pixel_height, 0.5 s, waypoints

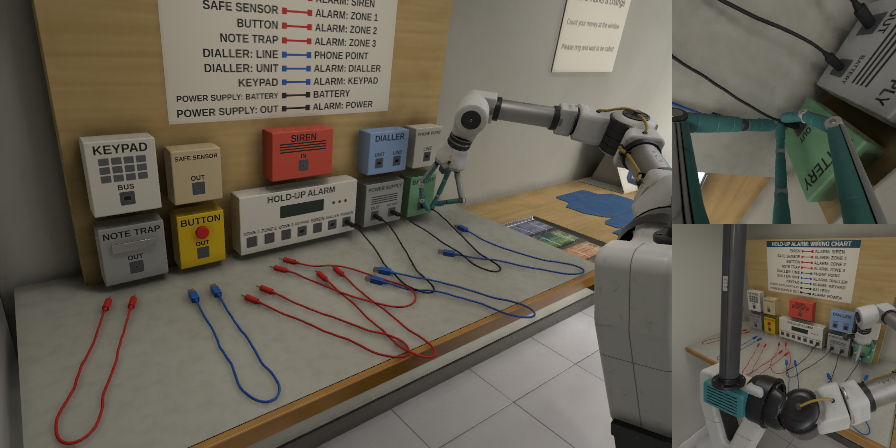R 286 442 1215, -18 94 28, -53 -34 78, 10, tips 0 -19 167, 7 -3 197, -7 -3 197. Base. Camera 495, 2 39 92, 100 -5 0

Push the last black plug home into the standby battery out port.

R422204052500500501491t500500500i488503497m512503497 B500500500
